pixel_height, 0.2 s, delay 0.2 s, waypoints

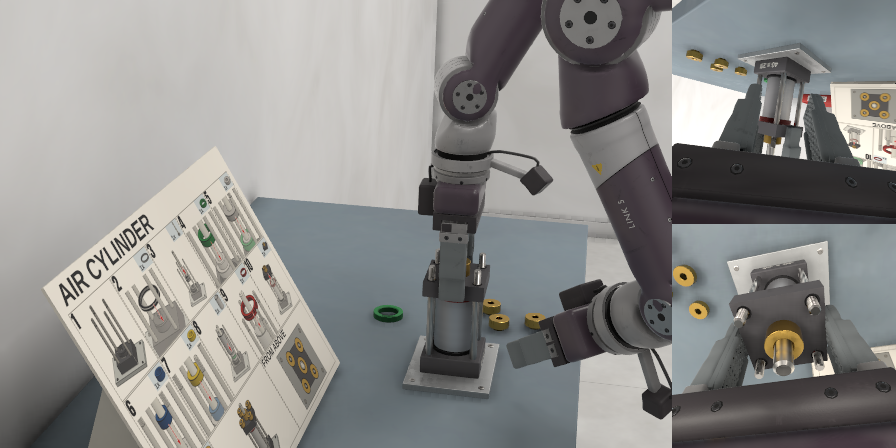R 145 513 1202, 0 100 -1, -22 -1 -98, 69. L 223 545 1084, -44 57 69, -85 0 -53, 42. Base. Camera 633, 0 35 94, 100 -1 0

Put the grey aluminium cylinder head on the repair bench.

R457237169500500499490 L537347088
